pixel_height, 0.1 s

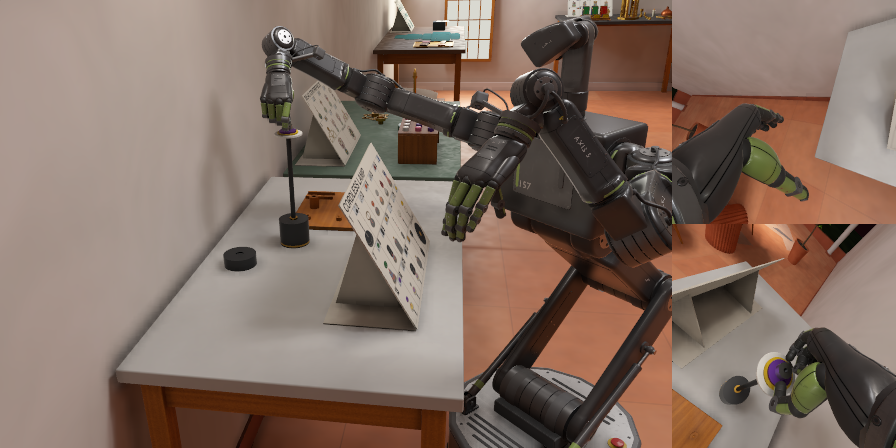R -134 405 1530, 1 100 -1, 0 -1 -100, 20, tips 17 23 106, 17 71 107, 6 44 74, -10 41 66, -21 40 59. L 212 411 951, 0 100 0, 82 0 57, 96, tips 15 12 123, 21 -106 124, 4 -106 125, -13 -107 122, -28 -104 102. Base. Camera 708, -1 40 92, 100 3 0

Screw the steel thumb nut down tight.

R286129303500500500493t501505500i501495500m500500499r500500500l500500500 L474220297 B500500500
